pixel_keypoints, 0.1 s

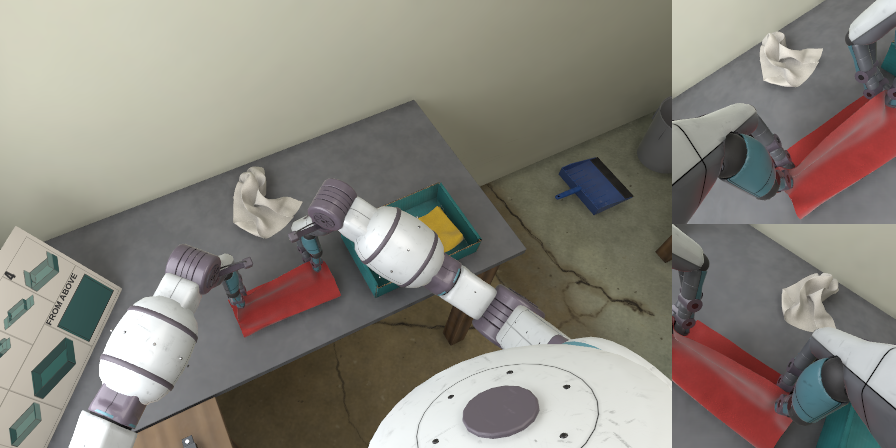R -54 95 1334, 13 81 57, -49 -45 75, 0, tips 20 48 153, 30 63 155, 6 62 155. L -229 175 1290, 27 73 63, 27 57 -78, 0, tips 20 -49 154, 30 -65 156, 6 -63 153. Base. Camera 2007, -4 -52 -85

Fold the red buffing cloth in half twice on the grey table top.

R473504479481564486477557486t502510496i499492497m500497499 L384564481405617488404608487t502488497i499511496m500501499 B500500500
